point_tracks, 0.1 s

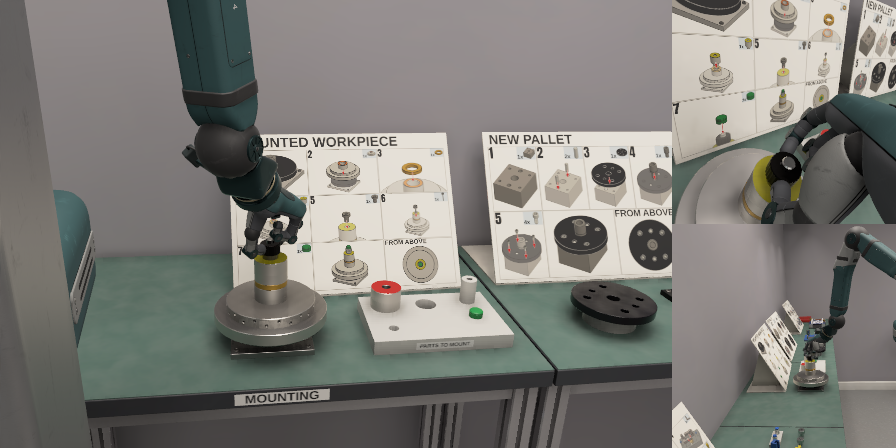R -100 41 861, -24 80 55, 73 -22 64, 13, tips 13 27 107, 21 66 109, 6 45 63. Camera 483, 3 -94 -35
0: (283.6, 183.3, 0.795)
1: (259.2, 253.5, 0.850)
2: (277.2, 247.9, 0.872)
3: (0.013, 0.027, 0.107)
4: (0.021, 0.066, 0.109)
5: (0.006, 0.045, 0.063)

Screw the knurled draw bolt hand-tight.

0: (286.4, 187.2, 0.789)
1: (263.9, 252.9, 0.854)
2: (275.3, 249.9, 0.866)
3: (0.023, 0.049, 0.095)
4: (0.021, 0.045, 0.096)
5: (0.006, 0.044, 0.063)
